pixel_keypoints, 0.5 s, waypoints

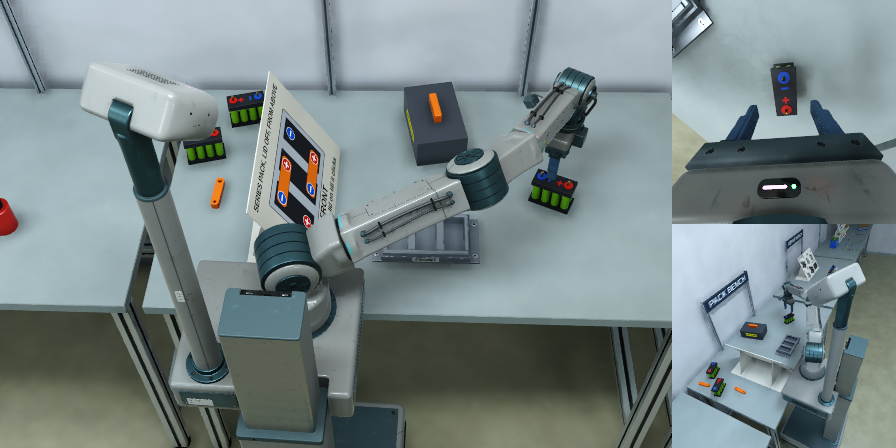R 499 -140 2007, 5 62 78, 48 -70 53, 75. Base. Camera 1660, -5 -62 -79

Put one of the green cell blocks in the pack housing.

R728354504712432504727390504 B500500500
